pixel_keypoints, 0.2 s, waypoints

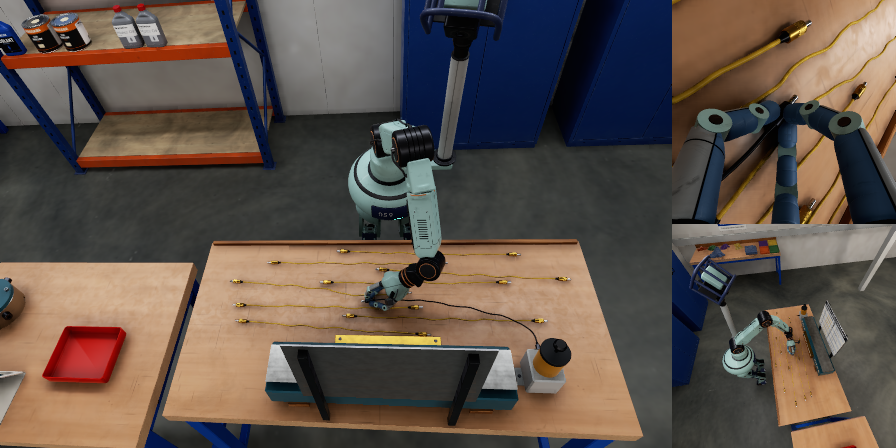R 112 242 1455, -65 49 58, -40 -87 28, 6, tips 0 -13 146, 7 4 144, -8 9 145. Base. Camera 1310, -10 -62 -78

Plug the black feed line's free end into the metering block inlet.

R560585496537620493530598498t500483501i516509502m484507501 B500500500
